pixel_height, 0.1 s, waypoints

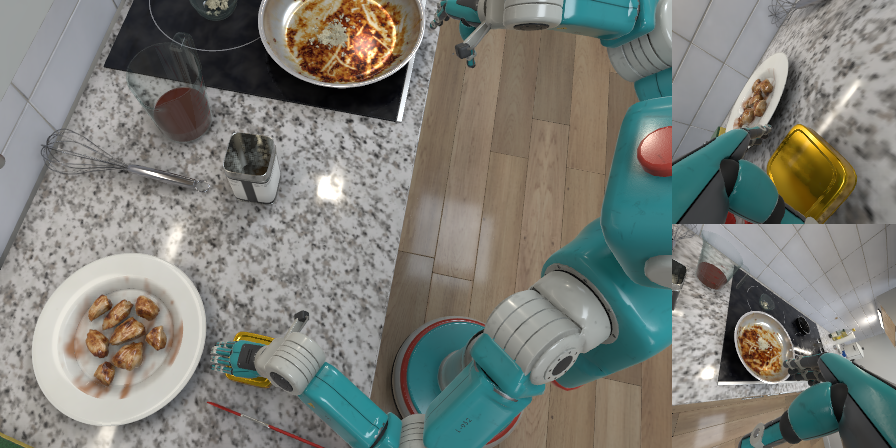R 155 581 489, 0 100 0, -54 0 84, 63, tips 10 -8 81, 14 69 82, 3 70 83, -8 70 80, -19 69 68. L -128 852 116, 0 100 0, 97 0 -23, 63, tips 10 25 70, 14 -89 70, 3 -88 71, -8 -88 68, -20 -83 55. Camera 877, 0 93 37, 100 0 0

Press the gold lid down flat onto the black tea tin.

R452041296500500500500 L255358008500501501500t500500500i500499499m500500500r500500500l500499499
